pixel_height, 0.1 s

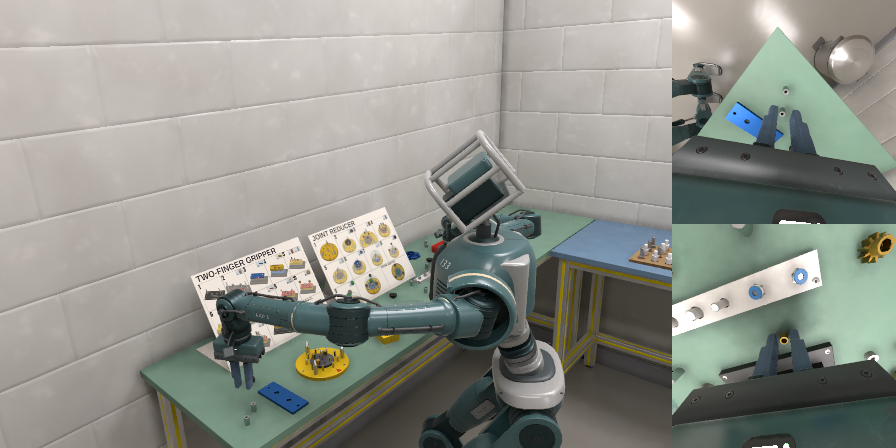R 406 843 1895, 1 100 0, 76 0 65, 18. L -269 741 1079, 0 100 0, -97 0 25, 18. Base. Camera 861, -2 31 95, 100 6 0

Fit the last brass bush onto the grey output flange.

R450271018500500500482 L243382120 B500500500
